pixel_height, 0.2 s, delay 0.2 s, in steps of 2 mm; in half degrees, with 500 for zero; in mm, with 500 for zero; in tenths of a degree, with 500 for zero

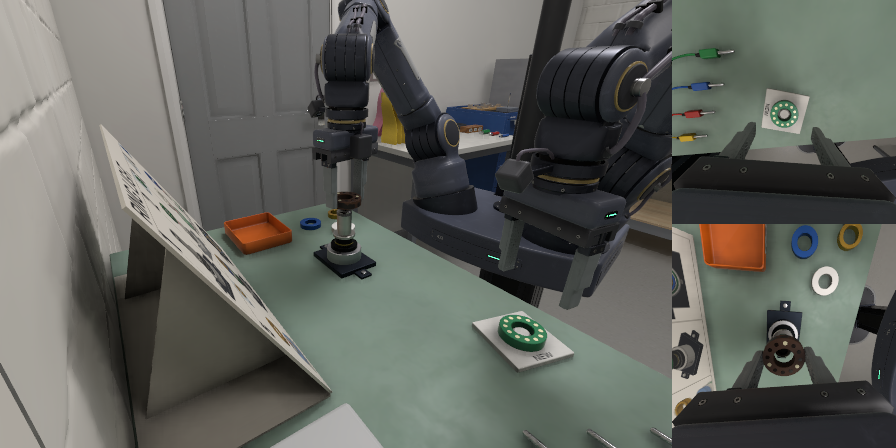R 16 210 588, -1 100 0, 74 0 68, 57. L 249 239 368, 0 100 0, -39 0 92, 79. Base. Camera 1223, 0 41 91, 100 0 0

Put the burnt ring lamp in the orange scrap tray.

R319188508500525500495 L535277492 B500500500
